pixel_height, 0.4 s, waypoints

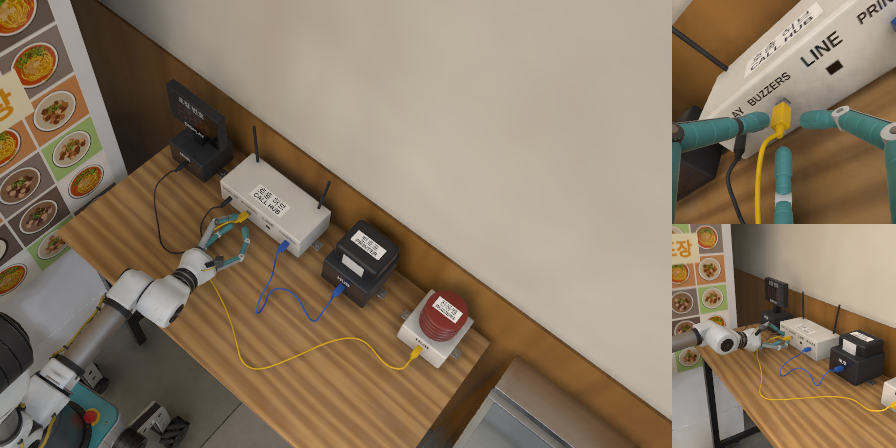R -111 1292 745, 44 29 85, 15 91 -38, 29, tips 0 -21 200, 19 11 199, -18 10 199. Base. Camera 1335, 9 86 51, 99 -10 0

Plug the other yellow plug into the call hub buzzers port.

R234225043500505501499t500499500i499499500m500500500 B500500500
